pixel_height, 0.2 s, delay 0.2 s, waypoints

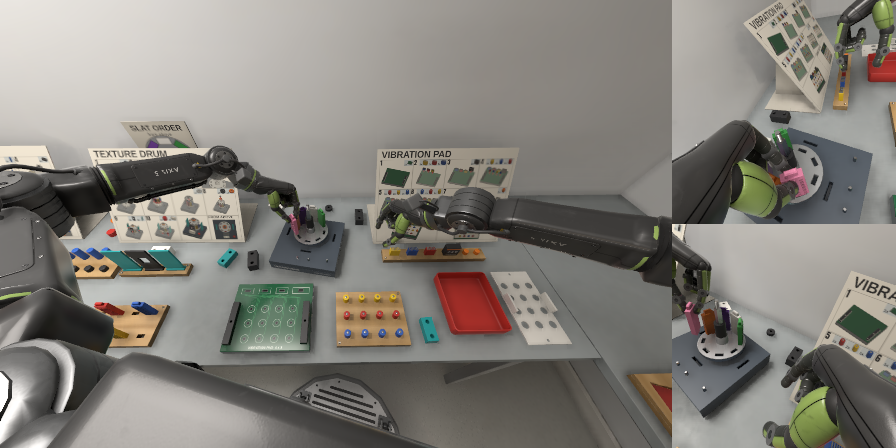R 120 448 361, -41 91 -7, -18 0 98, 28, tips 15 17 124, 15 77 125, 6 43 74, -10 40 66, -21 39 59. L -126 464 435, 24 92 -30, -79 1 -61, 0, tips 15 -36 124, 17 -55 125, 7 -45 63, -10 -43 56, -22 -42 50. Base. Camera 612, 0 75 66, 100 0 0

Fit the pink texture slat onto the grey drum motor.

R382233164500500500501t500500500i500500499m500500500r500500500l500500500 L292219132501499500500t504472487i505527486m500500500r500500500l501501501 B500499500
